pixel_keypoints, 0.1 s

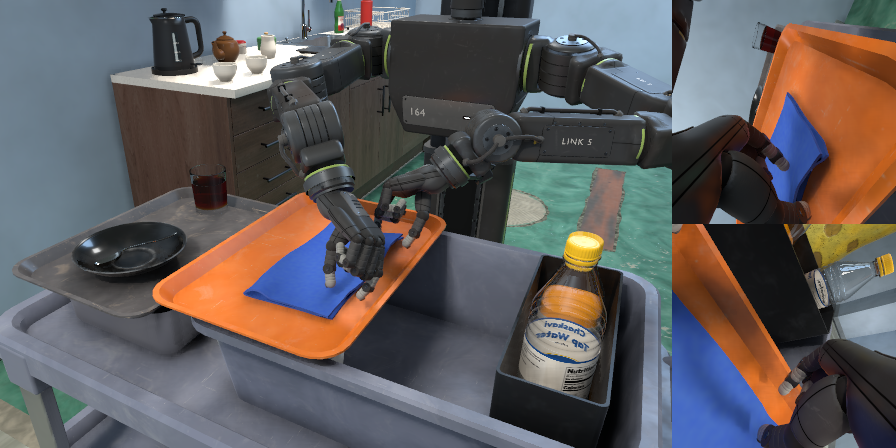R 13 77 672, -25 96 12, 85 28 -46, 19, tips 13 17 105, 13 62 105, 6 36 62, -8 34 56, -18 32 50. L 85 17 795, -30 95 1, 88 28 -39, 20, tips 13 -17 105, 13 -62 105, 5 -37 62, -8 -34 55, -17 -33 50. Camera 1291, 0 -90 -43

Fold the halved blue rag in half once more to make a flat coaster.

R530445482494573495515588493t500500500i500500500m500500500r500500500l500501499 L580402500t500500500i500500500m500500500l500500500
